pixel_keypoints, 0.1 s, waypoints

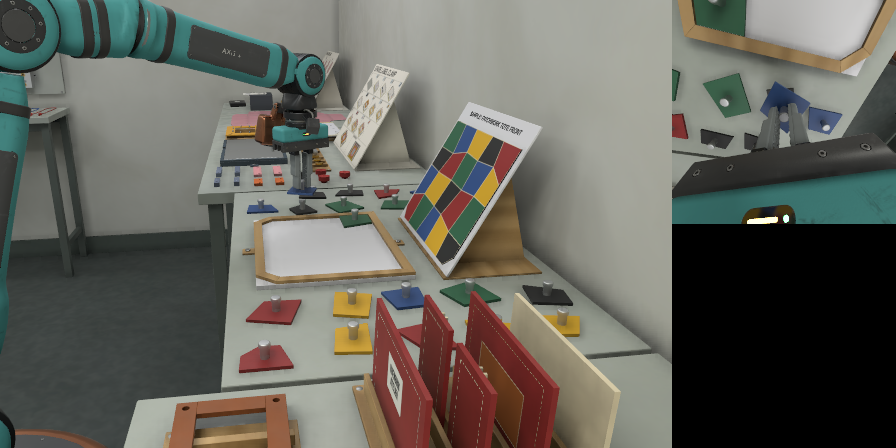R -73 -90 1276, 0 95 32, -83 18 -52, 13. Camera 383, -1 -95 -31

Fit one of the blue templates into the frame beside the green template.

R498363434504451429493452442
